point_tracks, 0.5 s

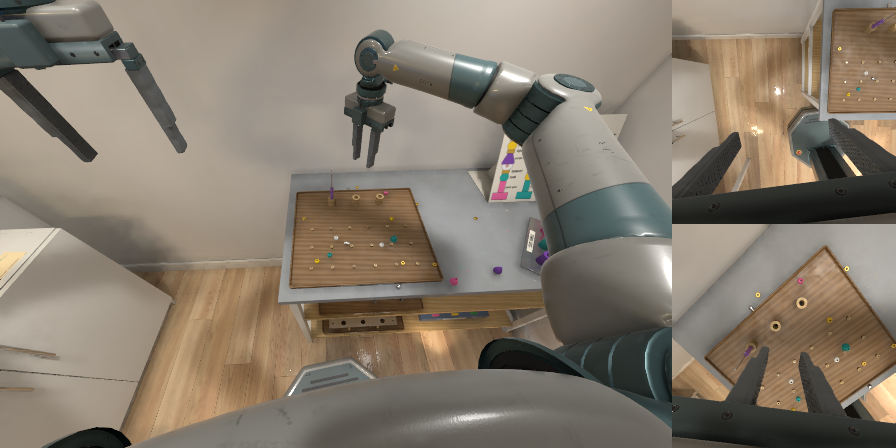R 82 -196 673, 0 62 79, 69 57 -45, 44. L -327 -124 361, 0 62 79, 98 -14 11, 128. Base. Camera 1457, 0 -62 -79
0: (366.8, 118.4, 0.578)
1: (354.6, 153.2, 0.687)
2: (370.5, 162.6, 0.658)
10: (60.5, 56.7, 0.266)
11: (180.9, 141.7, 0.369)
12: (81.0, 151.0, 0.352)
base: (0.000, 0.000, 0.000)

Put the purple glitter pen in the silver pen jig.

0: (330.6, 121.6, 0.604)
1: (324.2, 154.4, 0.713)
2: (338.3, 163.7, 0.684)
10: (59.6, 56.9, 0.266)
11: (180.3, 141.8, 0.369)
12: (80.5, 151.2, 0.352)
